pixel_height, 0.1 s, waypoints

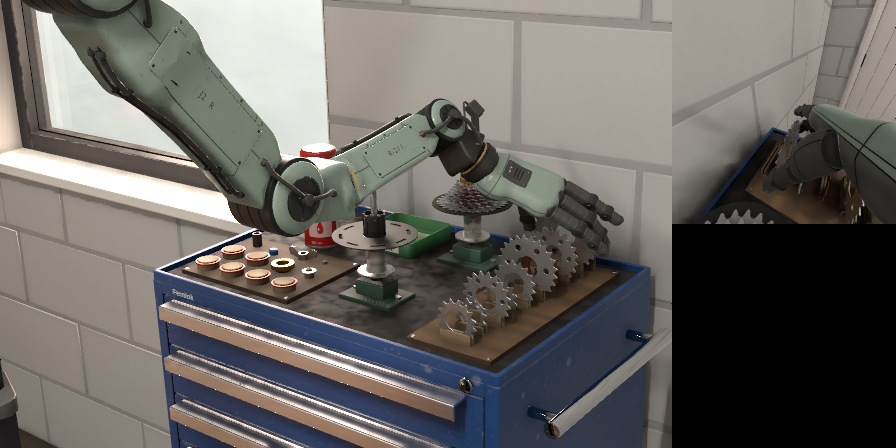R 309 582 1616, 29 84 46, 85 0 -52, 115, tips 25 23 153, 34 167 122, 4 152 145, -20 160 130. Base. Camera 656, -2 33 94, 100 5 0

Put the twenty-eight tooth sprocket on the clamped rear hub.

R546224077500501501488t500510500i500500500m501492504r500499501 B500500500
